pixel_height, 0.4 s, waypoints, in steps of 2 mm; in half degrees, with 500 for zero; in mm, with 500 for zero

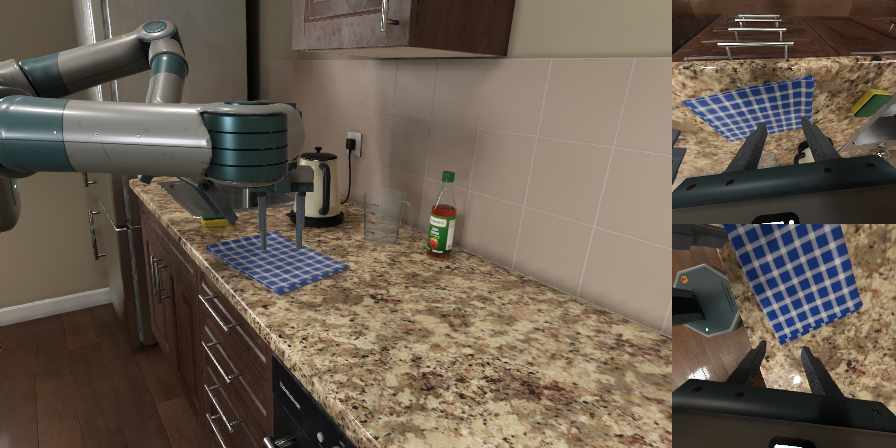R -103 346 895, 0 100 -1, 98 0 19, 64. L -263 333 1045, 40 82 41, -67 -4 74, 63. Camera 1373, 1 32 95, 100 -4 0

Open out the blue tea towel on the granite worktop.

R266246500501586500486 L228231502516496478485
